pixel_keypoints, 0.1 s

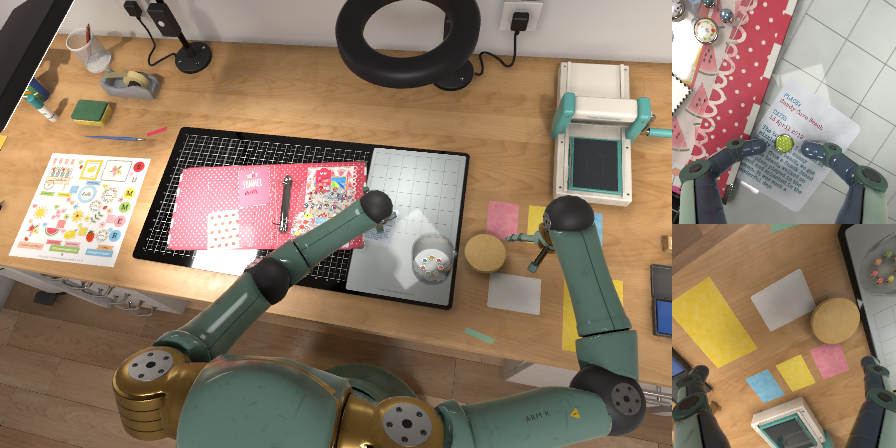R 368 59 858, 15 39 91, -80 -49 34, 83, tips 0 -61 89, 0 61 90. L 92 -2 1086, 9 17 98, 96 -28 -4, 23, tips 0 17 85, 0 -17 85. Camera 1005, -15 -39 -91

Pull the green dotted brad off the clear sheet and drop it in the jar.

R720509500t500500500i500500500 L538483502549493502529502502t500500500i500500500
